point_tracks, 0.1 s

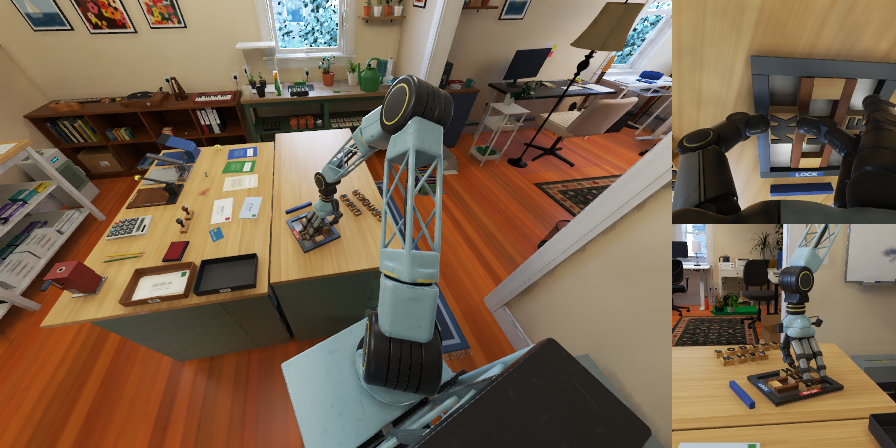R -49 12 1094, -6 70 71, -87 32 -38, 32, tips 0 -29 158, 30 107 170, 0 26 160, -30 109 168. Camera 846, 0 -68 -74
0: (325.7, 207.1, 1.008)
1: (329.7, 223.8, 1.104)
2: (320.3, 227.2, 1.084)
3: (0.000, -0.029, 0.158)
4: (0.030, 0.107, 0.170)
5: (0.000, 0.026, 0.160)
6: (-0.030, 0.109, 0.168)

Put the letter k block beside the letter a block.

0: (325.5, 205.2, 1.000)
1: (328.3, 222.7, 1.093)
2: (321.6, 225.2, 1.079)
3: (0.000, -0.026, 0.157)
4: (0.030, 0.101, 0.173)
5: (0.000, 0.021, 0.158)
6: (-0.030, 0.102, 0.172)
